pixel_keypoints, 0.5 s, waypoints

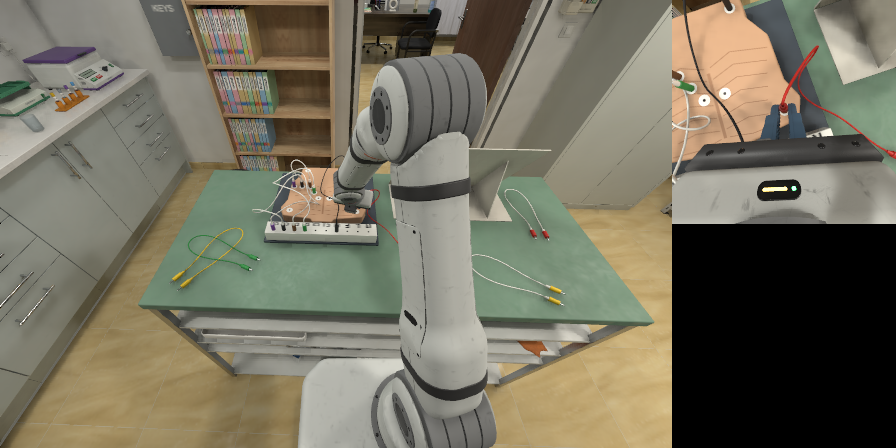R 66 -64 862, 16 15 98, 96 20 -19, 11. Base. Head 0 48. Camera 690, 0 -67 -74

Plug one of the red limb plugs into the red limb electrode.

R515457504516469502523471504 B500500500
